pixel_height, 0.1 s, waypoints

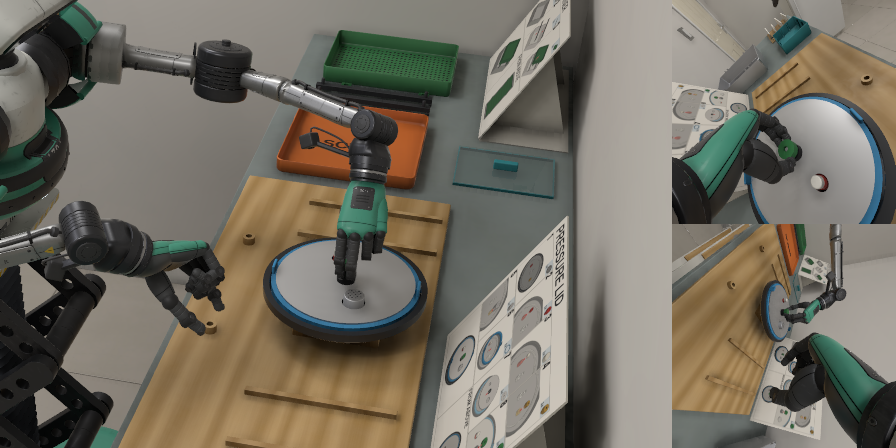R -117 932 1191, 60 76 -24, 37 0 93, 24, tips 15 20 124, 15 74 126, 6 43 74, -10 40 66, -21 40 59. L 82 1035 1467, 0 100 1, 14 -1 99, 23, tips 15 -30 123, 23 -69 125, 6 -66 125, -10 -42 56, -22 -41 52. Base. Camera 1149, 3 55 84, 100 -6 0

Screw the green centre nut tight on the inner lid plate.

R206313217500500500501t500500500i500500500m500501500r500500499l500500499 L347263115500511500486t501484495i499507498m500508497r501501500l501501501 B500501500
